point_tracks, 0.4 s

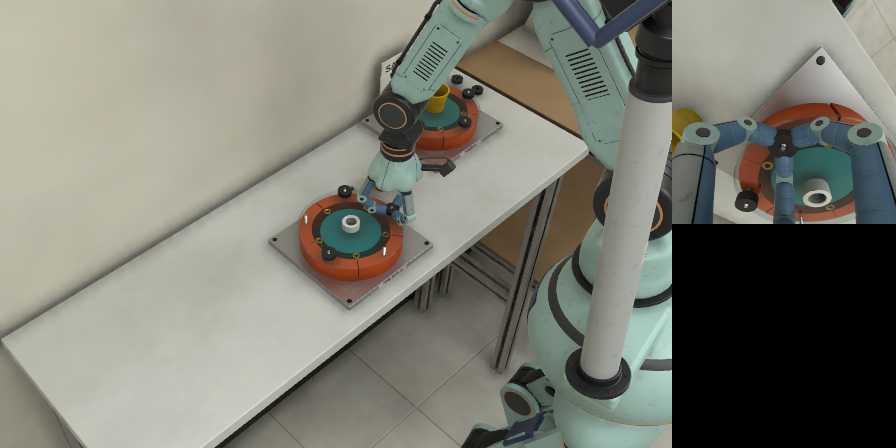R 102 -20 1466, -1 69 72, -53 61 -59, 15, tips 0 -16 132, 13 8 131, -13 8 132. Base. Camera 1932, 1 -69 -72
0: (395.1, 163.2, 1.380)
1: (395.3, 206.7, 1.477)
2: (386.1, 218.0, 1.456)
3: (0.000, -0.016, 0.132)
4: (0.013, 0.008, 0.131)
5: (-0.013, 0.008, 0.132)
base: (0.000, 0.000, 0.000)

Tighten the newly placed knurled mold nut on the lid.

0: (395.3, 163.3, 1.380)
1: (396.7, 211.7, 1.467)
2: (386.0, 212.9, 1.465)
3: (0.000, -0.010, 0.129)
4: (0.006, 0.004, 0.127)
5: (-0.007, 0.004, 0.128)
